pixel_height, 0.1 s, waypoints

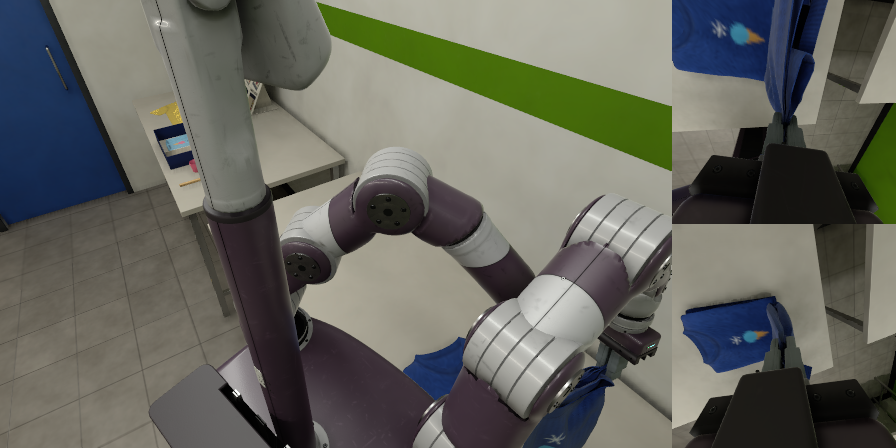R 473 695 403, 6 99 -16, 37 -17 -91, 9. L 274 677 321, 6 99 -16, 37 -17 -91, 8. Base. Camera 1034, -3 63 78, 100 5 0

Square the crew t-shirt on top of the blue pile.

R589371299501499500496 L501413307501499500496 B500499500
